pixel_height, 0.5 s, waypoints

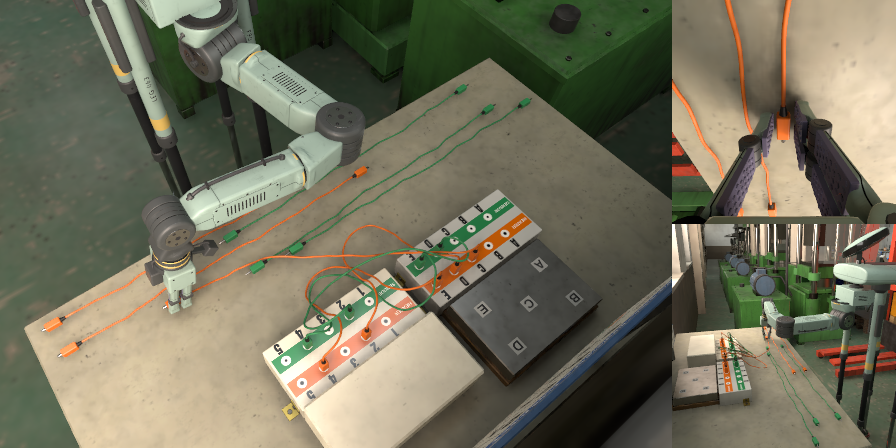R -308 987 422, -17 98 -11, 56 0 -83, 21. Base. Camera 1009, 1 86 52, 100 -1 0

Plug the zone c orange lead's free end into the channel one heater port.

R176295022
